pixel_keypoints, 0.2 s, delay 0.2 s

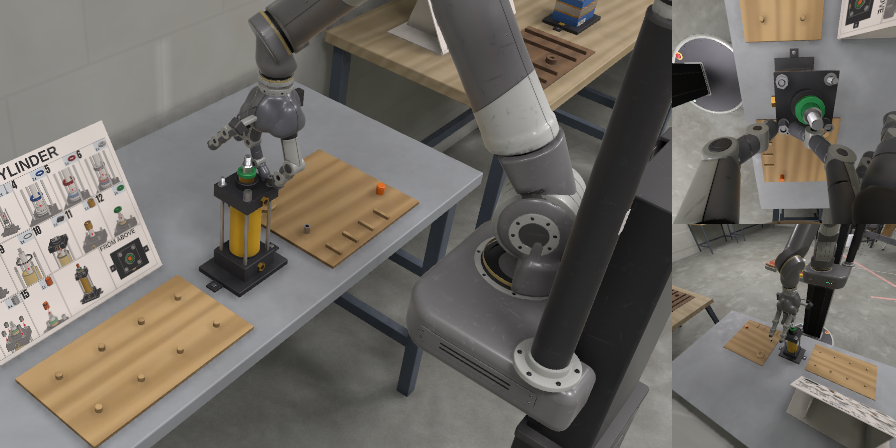R -118 -93 1533, -9 78 61, -73 -47 50, 13, tips 0 -20 176, 30 124 157, 0 16 178, -30 121 160. Base. Camera 1101, 10 -78 -62

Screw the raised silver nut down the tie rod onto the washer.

R438338500435427500435418500t500511496i500494505m500484493r500499501
